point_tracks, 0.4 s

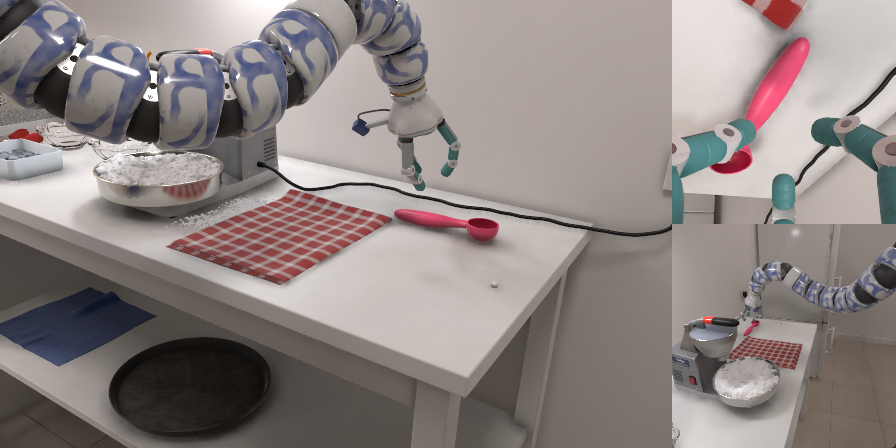R 158 -89 1081, 27 79 54, 48 -60 64, 46, tips 0 -31 147, 27 15 147, -27 15 147. Camera 406, 3 -93 -36
0: (412.0, 110.0, 1.016)
1: (418.4, 182.5, 1.060)
2: (433.3, 161.6, 1.102)
3: (0.000, -0.031, 0.147)
4: (0.027, 0.015, 0.147)
5: (-0.027, 0.015, 0.147)

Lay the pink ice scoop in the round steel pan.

0: (420.4, 120.9, 1.015)
1: (417.0, 194.3, 1.057)
2: (432.8, 175.9, 1.102)
